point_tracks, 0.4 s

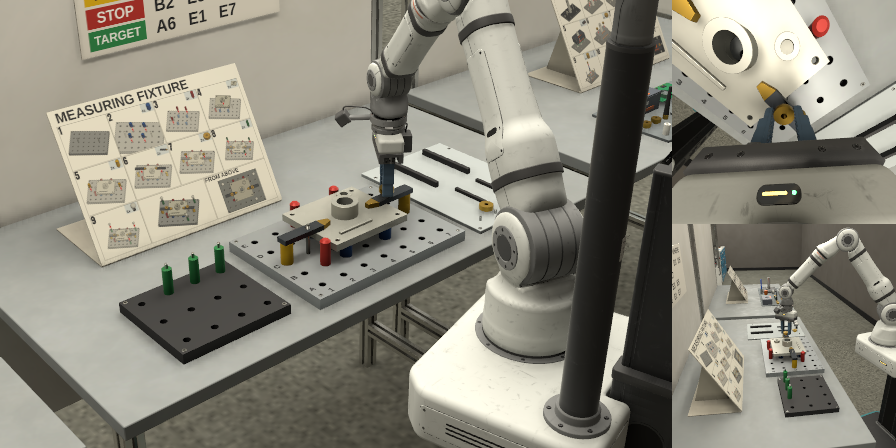R 98 -73 1908, 0 88 47, -8 -47 88, 28. Camera 949, 0 -88 -48
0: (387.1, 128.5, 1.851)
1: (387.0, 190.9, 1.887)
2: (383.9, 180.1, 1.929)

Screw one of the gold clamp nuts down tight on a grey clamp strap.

0: (387.4, 127.7, 1.853)
1: (383.2, 186.5, 1.902)
2: (389.0, 182.9, 1.916)
